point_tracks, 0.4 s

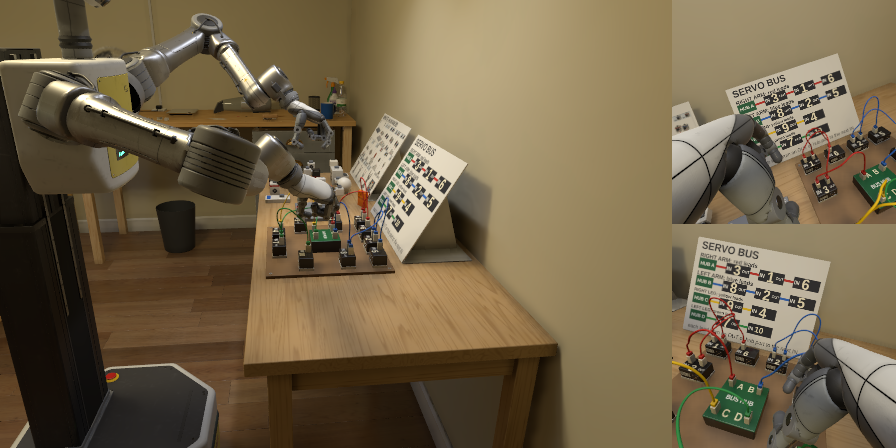R -49 -17 1204, -4 71 70, 100 1 5, 13, tips 16 30 122, 18 72 124, 7 46 77, -11 43 69. L -70 -230 1421, 4 100 1, -99 4 -12, 33, tips 14 -17 124, 16 -85 126, 7 -47 80, -11 -43 71. Base. Camera 1285, 1 -94 -35
0: (316.5, 179.7, 1.120)
1: (309.4, 216.1, 1.203)
2: (322.3, 216.3, 1.205)
3: (0.016, 0.030, 0.122)
4: (0.018, 0.072, 0.124)
5: (0.007, 0.046, 0.077)
6: (-0.011, 0.043, 0.069)
10: (310.3, 106.6, 1.420)
11: (302.9, 146.7, 1.418)
12: (320.5, 146.4, 1.424)
13: (0.014, -0.017, 0.124)
14: (0.016, -0.085, 0.126)
15: (0.007, -0.047, 0.080)
16: (-0.011, -0.043, 0.071)
base: (0.000, 0.000, 0.000)

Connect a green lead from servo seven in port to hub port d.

0: (321.2, 151.0, 1.038)
1: (311.3, 193.2, 1.118)
2: (327.8, 193.4, 1.121)
3: (0.015, 0.025, 0.122)
4: (0.017, 0.076, 0.124)
5: (0.007, 0.047, 0.080)
6: (-0.011, 0.044, 0.070)
10: (309.9, 106.5, 1.420)
11: (302.5, 146.7, 1.417)
12: (320.3, 146.3, 1.424)
13: (0.013, -0.017, 0.125)
15: (0.007, -0.047, 0.079)
